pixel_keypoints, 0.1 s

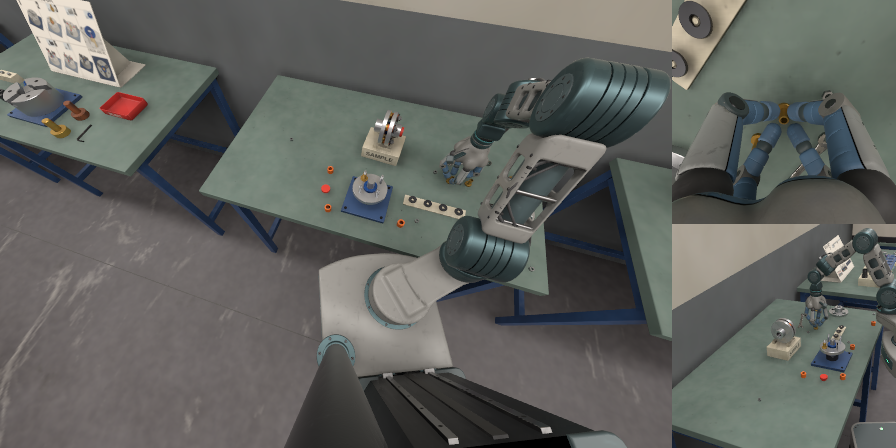R 418 -171 794, 0 42 91, 31 -86 40, 20, tips 0 -20 156, 19 0 156, 0 19 156, -18 0 156. Base. Camera 684, 0 -42 -91

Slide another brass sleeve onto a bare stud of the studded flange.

R634394507614433509615424504t500500501i499500500m500498500r501500500 B500500500
